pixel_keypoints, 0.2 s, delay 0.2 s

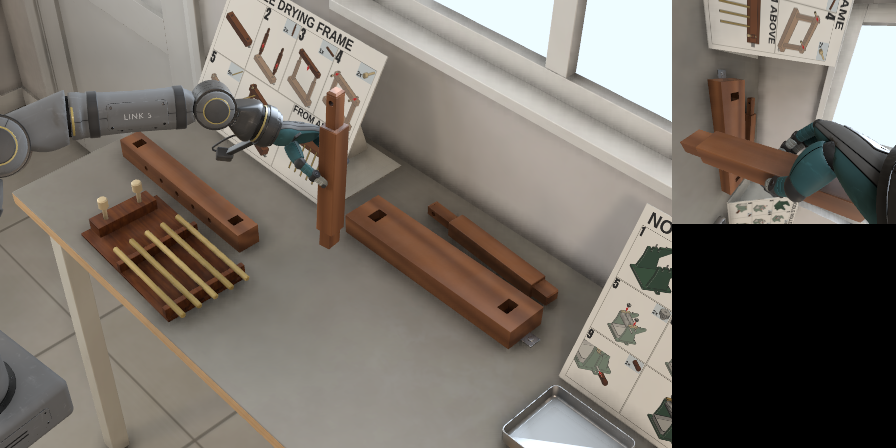R -8 -78 1675, 60 80 5, 65 -52 56, 27, tips 10 17 104, 17 56 105, 5 58 106. Base. Camera 1280, -2 -74 -67

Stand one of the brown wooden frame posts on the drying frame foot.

R447331499486432502499417497t506539483i500474488m499485493 B516477492
